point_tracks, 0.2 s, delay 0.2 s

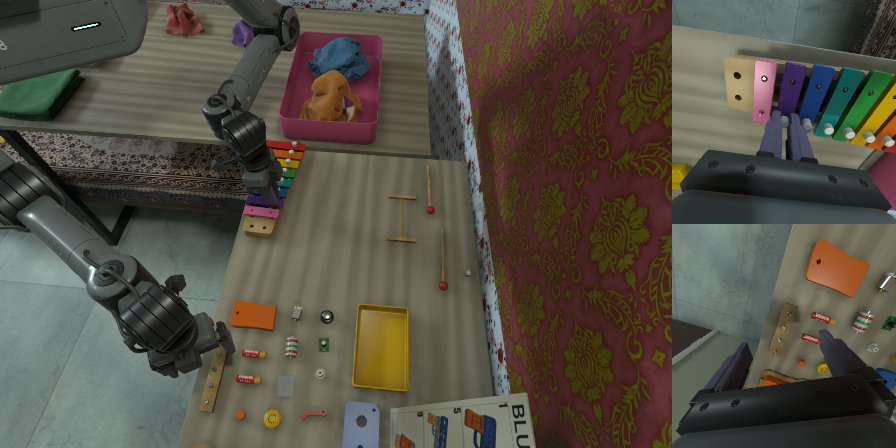R -244 240 696, 0 55 84, 91 -34 22, 94. L -156 -67 944, 14 56 82, 15 -83 54, 12. Base. Camera 1618, 0 -55 -84
0: (177.7, 335.3, 0.595)
1: (169.0, 368.8, 0.683)
2: (231.2, 342.5, 0.708)
10: (256.7, 162.3, 0.846)
11: (273.2, 190.7, 0.953)
12: (270.1, 201.0, 0.936)
base: (0.000, 0.000, 0.000)

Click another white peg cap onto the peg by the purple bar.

0: (177.9, 335.3, 0.595)
1: (169.1, 368.8, 0.683)
2: (231.3, 342.5, 0.708)
10: (257.0, 163.4, 0.849)
11: (272.9, 193.5, 0.953)
12: (271.0, 199.9, 0.942)
